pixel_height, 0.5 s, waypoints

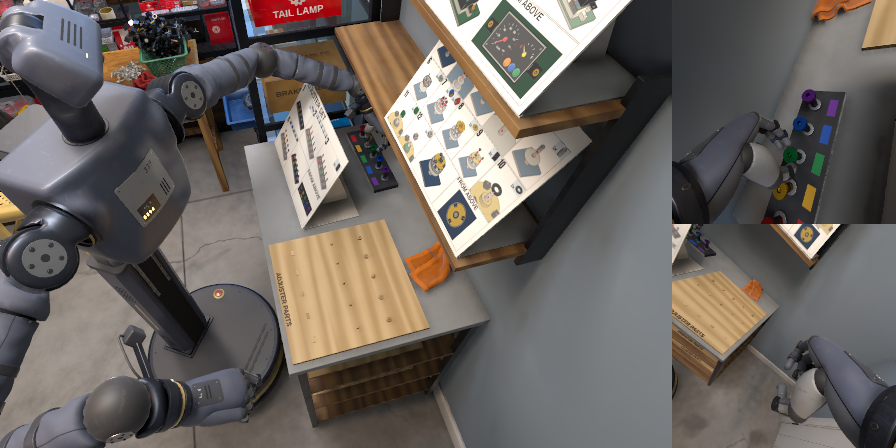R -178 730 165, 0 100 1, 93 0 38, 11, tips 17 28 107, 17 66 108, 6 43 74, -10 40 66, -21 39 60. L 128 1005 1065, -13 99 6, -90 -14 40, 27, tips 14 -26 124, 24 -67 125, 7 -70 126, -10 -43 56, -22 -42 51. Base. Camera 1082, -1 81 58, 100 1 0

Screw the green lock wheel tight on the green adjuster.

R233399352500500500501t500500500i500500500m500500498r500500500l500500499 L374144077500423500502t500500500i500498501m500501499r500502506l501503507 B500500500
